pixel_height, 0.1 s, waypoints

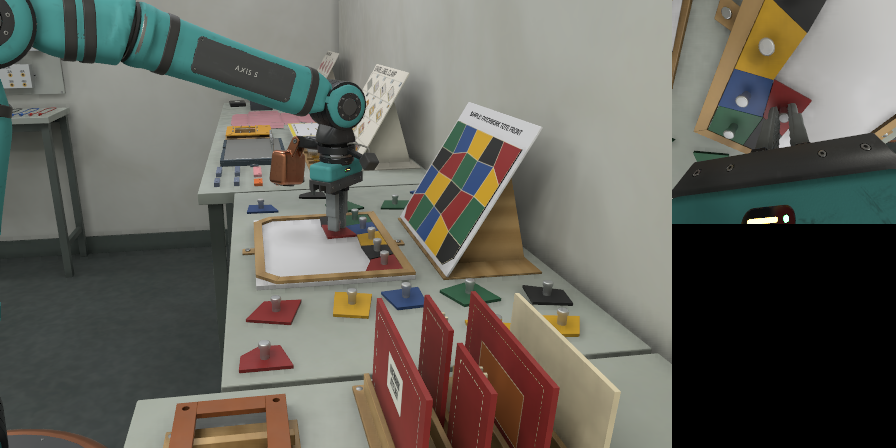R -2 354 1079, 0 100 0, -56 0 -83, 13. Camera 383, 0 31 95, 100 1 0

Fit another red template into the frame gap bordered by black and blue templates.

R336222028500500500519
